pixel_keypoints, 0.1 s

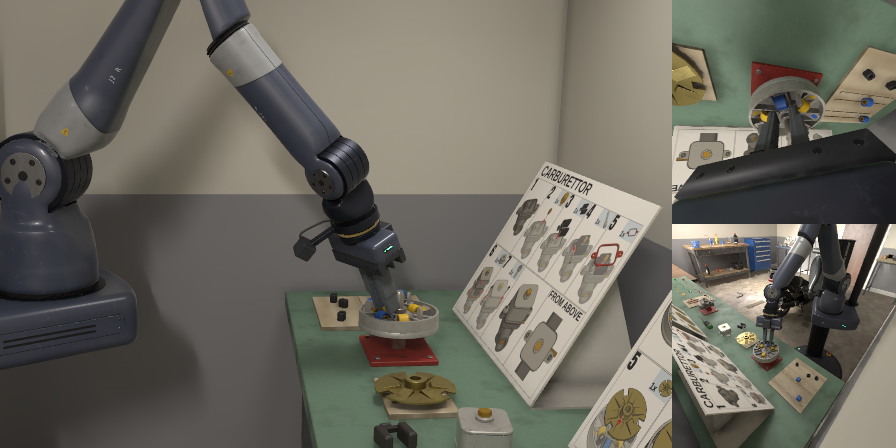R 73 114 1296, 32 85 42, -59 -17 79, 17. Camera 1276, 2 -98 -20

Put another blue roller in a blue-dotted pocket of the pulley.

R522483506559591501540580508
